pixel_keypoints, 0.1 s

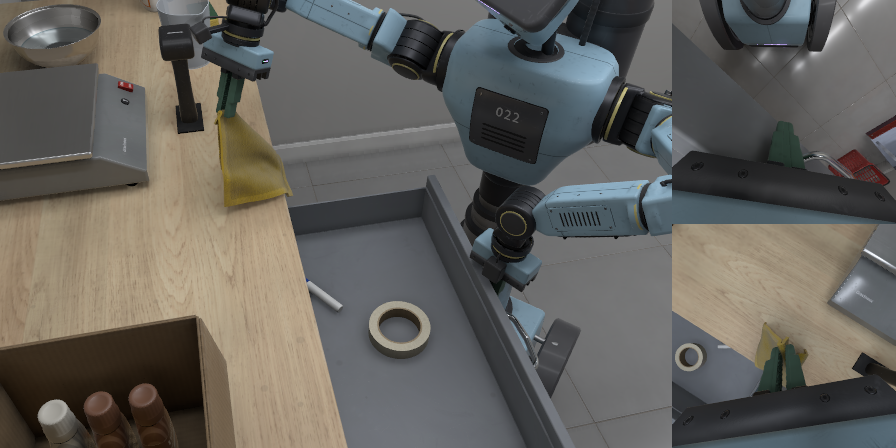R -192 -202 1132, -27 85 46, -84 -44 33, 7. L 289 131 1203, -8 72 69, 71 52 -46, 0. Camera 981, 1 -72 -70

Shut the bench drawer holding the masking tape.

R407214472394321468384314465 L654543498636615495627605495
